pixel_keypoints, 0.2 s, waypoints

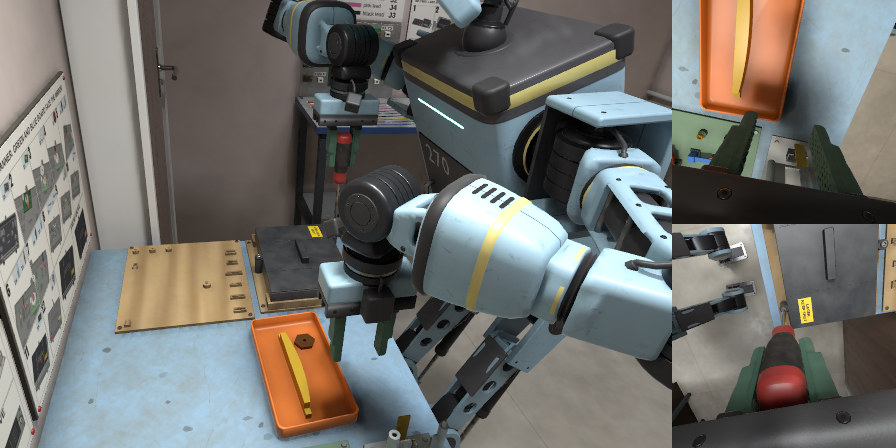R 9 -124 947, -9 87 48, -95 8 -31, 29. L 29 158 636, -9 87 49, 96 -6 28, 50. Base. Camera 1399, 9 -87 -48

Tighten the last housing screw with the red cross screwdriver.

R510309499507401499501404500 L533567500 B500500500
